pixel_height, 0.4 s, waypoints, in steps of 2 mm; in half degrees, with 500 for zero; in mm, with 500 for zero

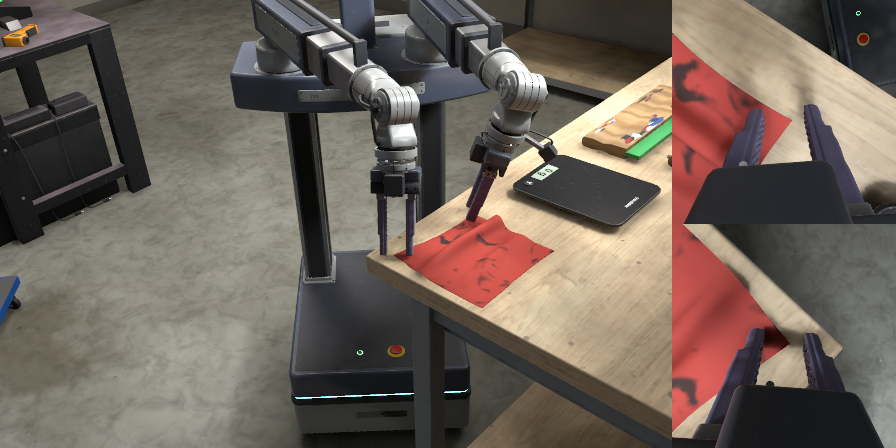R 44 716 997, -5 95 -31, -99 0 16, 32. L 189 716 1105, -31 95 5, 16 0 99, 32. Camera 1633, -5 55 83, 100 8 0

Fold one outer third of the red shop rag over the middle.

R395251457508500498500 L469209457499500493500
